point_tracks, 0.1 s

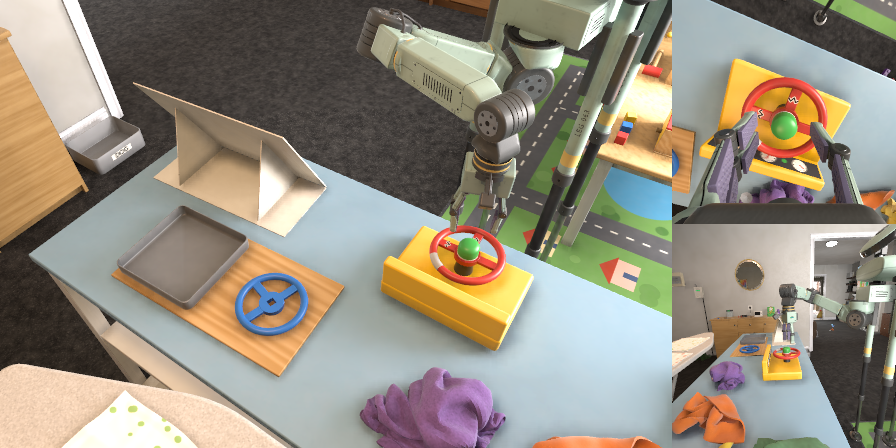R 268 -5 968, 2 67 74, 97 16 -17, 63. Base. Camera 890, -2 -67 -74
0: (486.5, 174.2, 0.879)
1: (452.1, 216.8, 0.975)
2: (495.8, 223.7, 0.961)
base: (0.000, 0.000, 0.000)

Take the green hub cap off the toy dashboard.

0: (487.7, 175.9, 0.875)
1: (453.3, 218.2, 0.973)
2: (497.1, 226.3, 0.956)
